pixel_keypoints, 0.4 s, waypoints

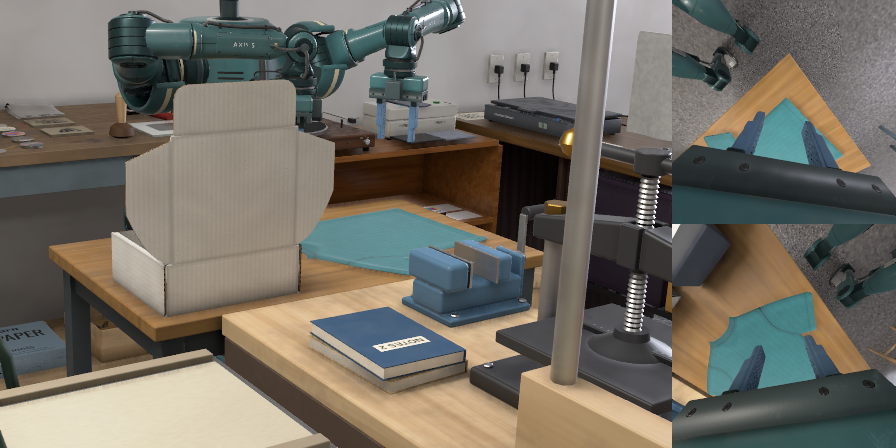R -76 -128 2007, -3 96 27, -10 -27 96, 56. L 123 -183 2166, -4 96 27, 94 12 -31, 53. Base. Camera 561, 4 -96 -27

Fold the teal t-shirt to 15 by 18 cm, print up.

R454323513458421517446410510 L562308498572399495546391501 B500500500
